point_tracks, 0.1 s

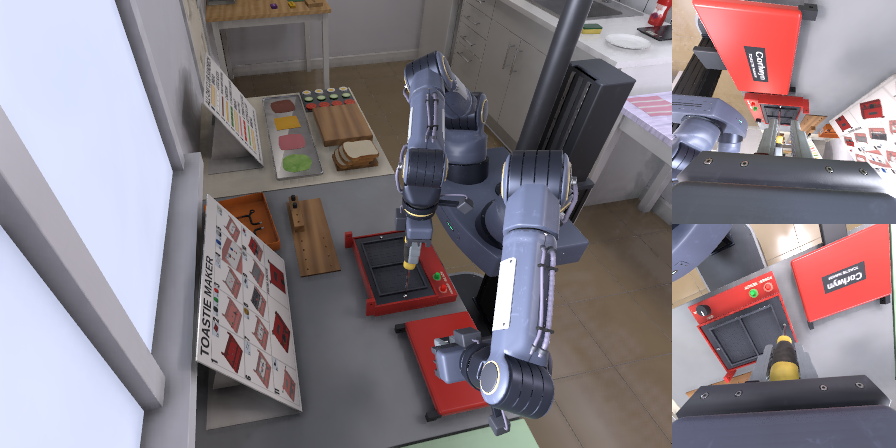R 168 61 911, 3 73 69, -6 69 -72, 29. L 203 219 762, -13 4 99, -98 14 -14, 18. Base. Camera 1691, -1 -73 -69
0: (417.8, 209.6, 0.829)
1: (411.1, 242.7, 0.929)
2: (412.7, 259.3, 0.893)
10: (477.3, 361.8, 0.643)
11: (436.4, 344.9, 0.759)
12: (456.1, 341.1, 0.765)
base: (0.000, 0.000, 0.000)

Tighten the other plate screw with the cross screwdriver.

0: (418.0, 210.5, 0.828)
1: (409.7, 248.1, 0.918)
2: (414.2, 254.5, 0.905)
10: (477.3, 362.1, 0.643)
11: (436.4, 345.2, 0.759)
12: (456.1, 341.3, 0.765)
